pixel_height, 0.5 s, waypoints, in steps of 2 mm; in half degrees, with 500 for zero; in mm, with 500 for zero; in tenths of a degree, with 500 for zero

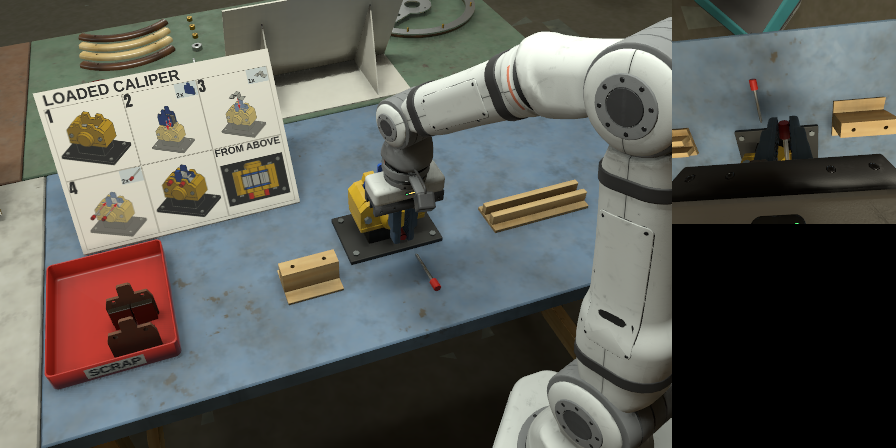R 80 716 705, 0 100 0, -95 0 -31, 12. Base. Camera 1661, -3 70 71, 100 4 0

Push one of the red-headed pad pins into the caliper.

R395219473500500500488 B500500500
